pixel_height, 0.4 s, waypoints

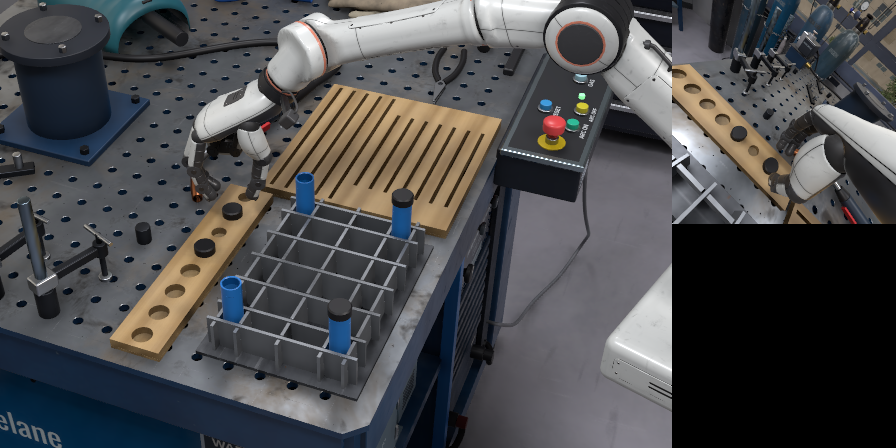R -169 1057 1384, 1 100 0, -99 1 14, 44, tips 22 34 177, 33 100 178, 9 99 177, -14 57 94, -31 55 85. Base. Camera 1129, 0 63 77, 100 0 0

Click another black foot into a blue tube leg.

R231191063500500501499t500500500m500500500r499500499l500500500 B500500500
